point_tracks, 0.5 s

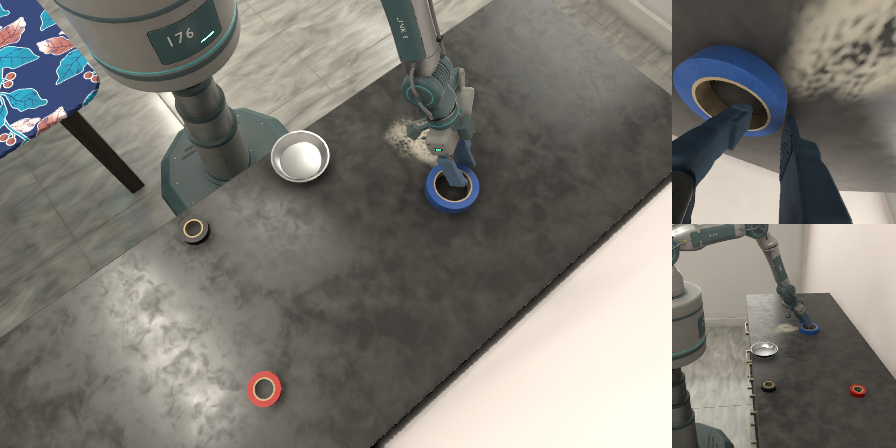R 283 -132 987, 49 50 71, 41 -85 32, 40. Camera 904, -1 -36 -93
0: (448.0, 126.1, 0.901)
1: (460.4, 173.6, 0.977)
2: (469.3, 151.2, 0.996)

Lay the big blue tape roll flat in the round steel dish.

0: (448.3, 125.9, 0.900)
1: (463.4, 166.5, 0.982)
2: (466.8, 157.8, 0.990)
